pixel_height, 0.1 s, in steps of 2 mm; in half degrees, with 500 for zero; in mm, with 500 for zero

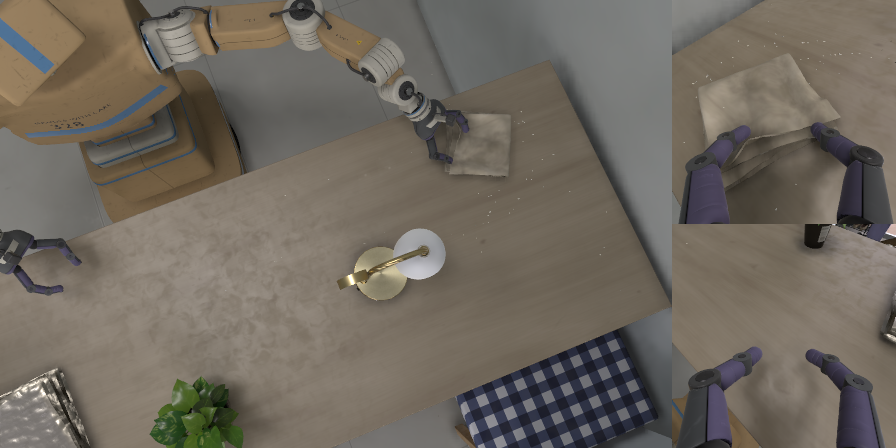R -591 1101 75, 62 70 -36, -51 0 -86, 50, tips 0 -33 146, 0 33 146. L 291 1167 392, 67 67 -31, -47 6 -88, 70, tips 0 39 146, 0 -47 147. Camera 1937, 0 99 17, 100 0 0

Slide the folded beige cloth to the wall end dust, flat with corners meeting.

R064273418500500500501t500500500i500500500 L453144385500491500501t500500500i500500500
